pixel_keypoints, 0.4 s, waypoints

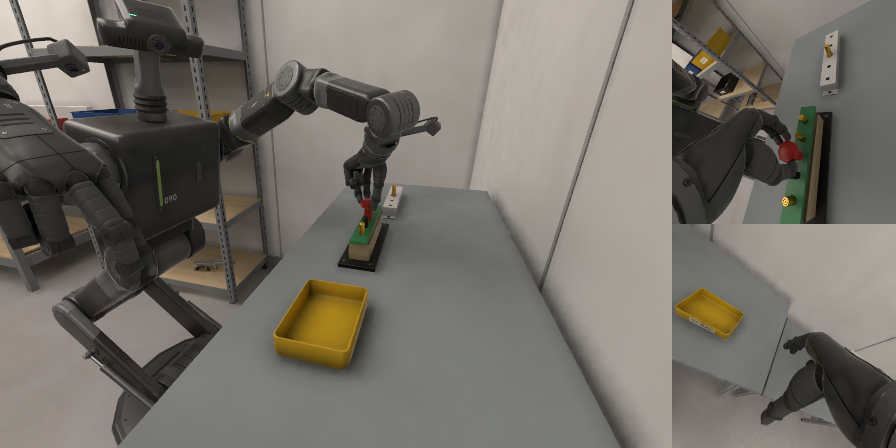R -225 30 288, 0 91 40, 93 15 -33, 96, tips 15 -12 123, 23 106 124, 6 106 125, -10 40 66, -21 39 60. L 75 -54 716, -1 92 40, 35 38 -86, 34, tips 15 -22 124, 24 -70 125, 5 -71 125, -10 -43 56, -22 -42 51. Base. Camera 351, 0 -92 -40

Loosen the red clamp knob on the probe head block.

R208343501217530500301565500t500500500i500500500m500500500r500500501l500500500 L534384499536470493528457505t500504500i500496500m501497500r500504506l501504505 B500500500
